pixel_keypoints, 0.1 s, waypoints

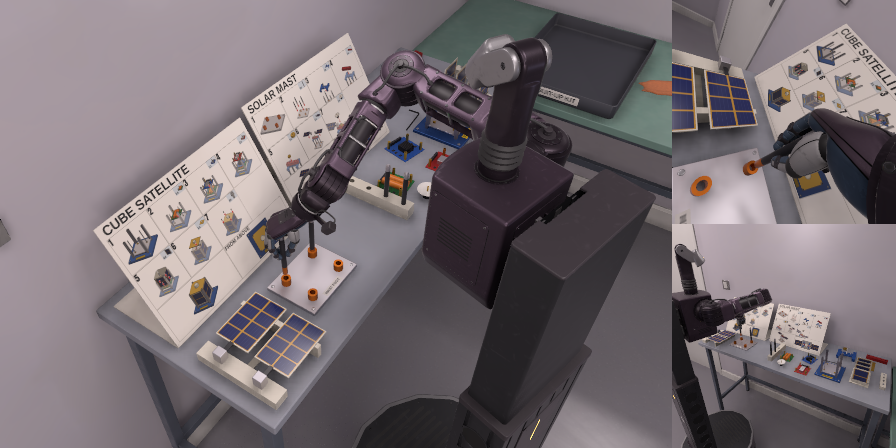R -110 61 1325, 0 70 72, -99 8 -8, 5, tips 13 31 104, 20 49 105, 5 48 105, -9 36 47, -18 35 43. Base. Camera 1099, 0 -70 -71

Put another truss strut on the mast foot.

R445484503452543502444544503t501509497i499495498m500497499r500499500l501499501
